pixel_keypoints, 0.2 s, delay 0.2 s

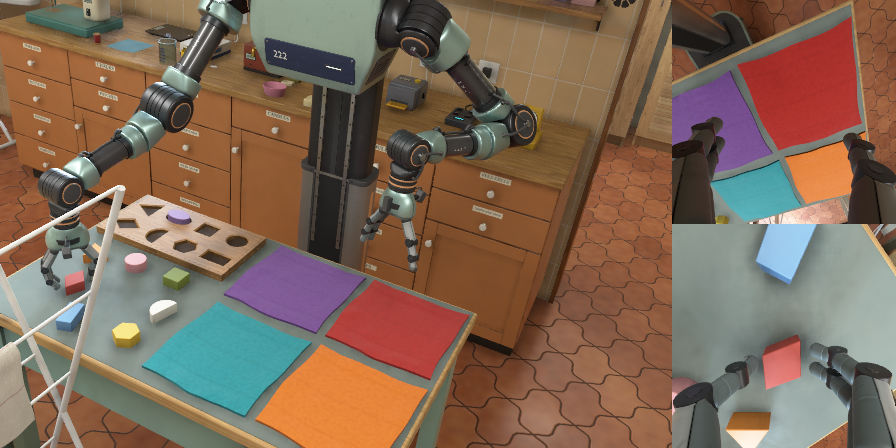R -600 124 1549, -9 85 51, -93 11 -34, 55, tips 0 -37 145, 12 36 147, -12 36 147. L 119 56 1501, -13 89 43, 63 41 -66, 126, tips 0 75 145, 12 -74 147, -12 -74 147. Base. Camera 1811, 9 -85 -52

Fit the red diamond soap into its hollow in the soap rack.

R233513502259576503220583501t500499500i500500500m500501500 L562463500575558500531515500 B500500500
